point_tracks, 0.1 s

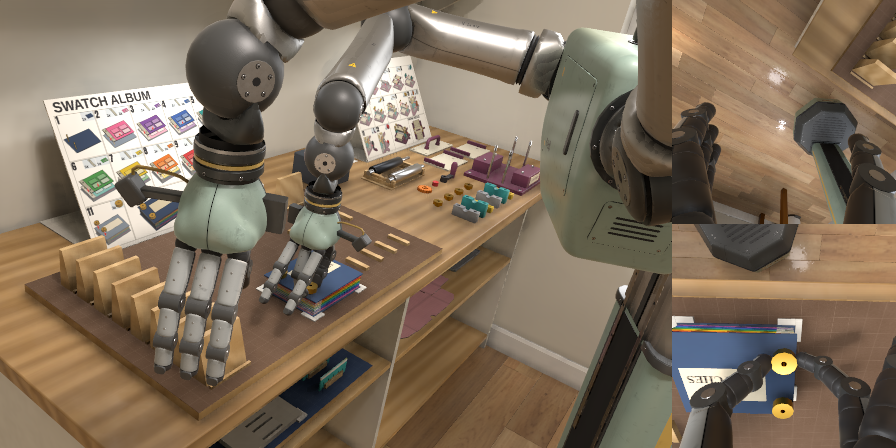R -43 103 1037, -14 89 43, -50 31 -81, 22, tips 0 -20 145, 23 102 130, 0 19 147, -23 103 129. L -113 86 581, -14 89 43, 16 -41 90, 126, tips 0 76 145, 23 -74 147, 0 -74 147, -23 -74 147. Base. Camera 610, 14 -89 -43
0: (318.7, 220.4, 0.985)
1: (316.1, 278.2, 1.054)
2: (303.0, 287.8, 1.020)
3: (0.000, -0.020, 0.145)
4: (0.023, 0.102, 0.130)
5: (0.000, 0.019, 0.147)
6: (-0.023, 0.103, 0.129)
10: (225.3, 198.7, 0.530)
11: (239.9, 275.6, 0.647)
12: (188.9, 359.1, 0.515)
13: (0.000, 0.076, 0.145)
14: (0.023, -0.074, 0.147)
15: (0.000, -0.074, 0.147)
16: (-0.023, -0.074, 0.147)
base: (0.000, 0.000, 0.000)

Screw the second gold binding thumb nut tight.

0: (318.6, 220.5, 0.986)
1: (319.2, 281.4, 1.047)
2: (299.7, 285.4, 1.026)
3: (0.000, -0.020, 0.144)
4: (0.023, 0.103, 0.129)
5: (0.000, 0.018, 0.146)
6: (-0.023, 0.103, 0.128)
10: (225.3, 199.1, 0.530)
11: (240.0, 276.0, 0.647)
12: (189.1, 359.6, 0.515)
